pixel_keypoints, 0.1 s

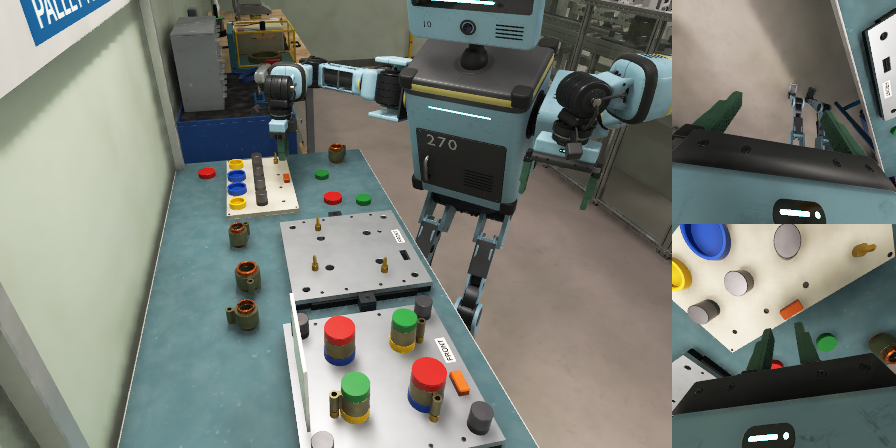R -164 -220 1416, 0 84 55, 14 -54 83, 30. L 448 -61 931, 0 84 55, -83 -30 46, 110. Base. Camera 1589, 0 -84 -55

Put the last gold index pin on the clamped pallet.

R439331536440389535444380534 L730374500682443499748468499 B500500500
